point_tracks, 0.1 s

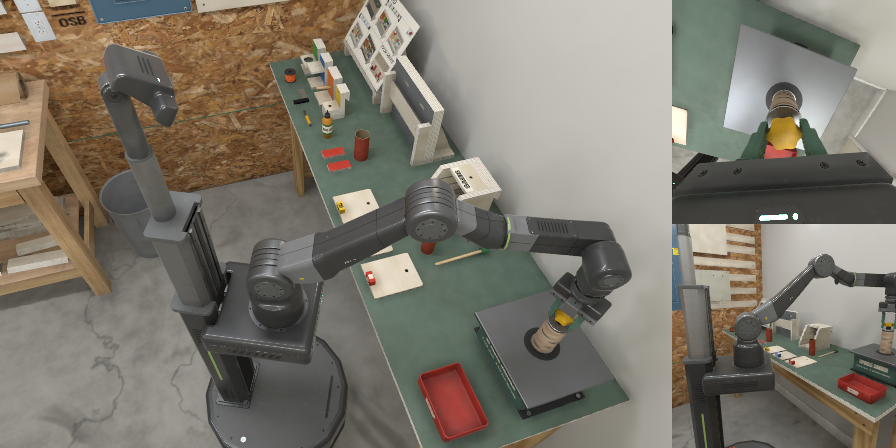R 539 224 1137, -2 62 79, 66 59 -45, 43. Base. Camera 1288, 2 -62 -79
0: (583.6, 291.7, 1.043)
1: (550.7, 308.3, 1.151)
2: (573.9, 326.4, 1.123)
base: (0.000, 0.000, 0.000)

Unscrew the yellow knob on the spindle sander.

0: (583.7, 291.7, 1.043)
1: (550.3, 313.2, 1.143)
2: (574.2, 321.3, 1.131)
